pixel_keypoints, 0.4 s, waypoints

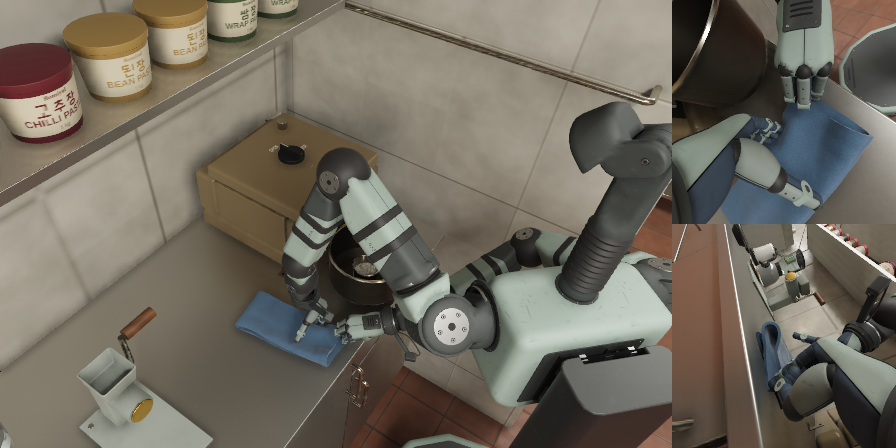R 13 276 1245, -58 46 68, -81 -19 -56, 0, tips 18 37 68, 16 31 100, 5 37 63, -8 34 56. L -63 249 1229, -27 88 38, -47 23 -85, 81, tips 13 11 103, 18 -91 103, 4 -90 105, -10 -90 102. Camera 1086, 5 -71 -71

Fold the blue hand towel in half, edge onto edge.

R536645504509670504502669504t500500501i500499499m500500500r500500501 L486593500461670500483644500t500500500i500501500m500499500r499500501
